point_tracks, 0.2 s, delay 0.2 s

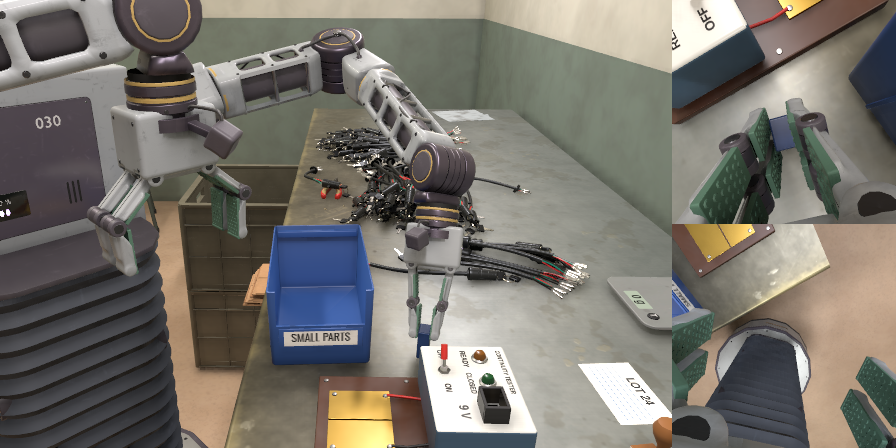R -162 25 599, 0 92 39, -72 27 -64, 112. L 132 149 858, -11 99 -3, -97 -10 23, 17. Camera 521, 0 -92 -39
0: (165.1, 132.5, 0.552)
1: (231.3, 229.3, 0.641)
2: (116.3, 267.0, 0.557)
10: (433.1, 243.0, 0.861)
11: (412.2, 322.1, 0.862)
12: (437.1, 325.6, 0.854)

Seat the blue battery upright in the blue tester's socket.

0: (164.9, 132.6, 0.552)
1: (231.3, 229.4, 0.641)
2: (116.3, 267.2, 0.557)
10: (434.2, 231.9, 0.854)
11: (416.1, 312.1, 0.853)
12: (435.1, 314.7, 0.847)
